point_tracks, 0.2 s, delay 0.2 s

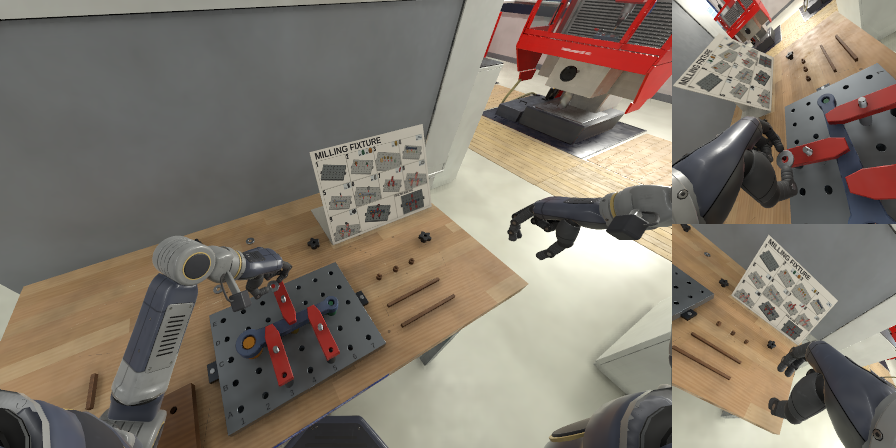R 396 40 502, 0 70 72, -44 -65 63, 41, tips 15 19 124, 24 74 125, 7 75 126, -10 40 66, -21 39 60. L -150 150 587, 0 69 72, -70 51 -50, 13, tips 17 -27 107, 17 -65 108, 6 -45 64, -10 -41 58, -22 -42 52. Base. Head 0 46. Camera 1481, 0 -70 -72
0: (568.7, 197.4, 0.416)
1: (542.8, 253.3, 0.483)
2: (515.2, 232.8, 0.521)
3: (0.015, 0.019, 0.124)
4: (0.024, 0.074, 0.125)
5: (0.007, 0.075, 0.126)
6: (-0.010, 0.040, 0.066)
7: (-0.021, 0.039, 0.060)
10: (261.7, 255.6, 0.500)
11: (266.6, 289.9, 0.579)
12: (277.9, 281.3, 0.595)
13: (0.017, -0.027, 0.107)
14: (0.017, -0.065, 0.108)
15: (0.006, -0.045, 0.064)
16: (-0.010, -0.041, 0.058)
17: (-0.022, -0.042, 0.052)
base: (0.000, 0.000, 0.000)
head: (-0.003, 0.798)

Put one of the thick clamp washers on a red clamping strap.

0: (568.5, 197.3, 0.416)
1: (542.7, 253.3, 0.483)
2: (515.0, 232.6, 0.521)
3: (0.016, 0.019, 0.124)
6: (-0.010, 0.040, 0.065)
10: (270.8, 267.1, 0.485)
11: (276.8, 299.0, 0.567)
12: (284.1, 293.7, 0.576)
13: (0.017, -0.030, 0.105)
14: (0.018, -0.060, 0.106)
16: (-0.011, -0.042, 0.057)
17: (-0.021, -0.041, 0.053)
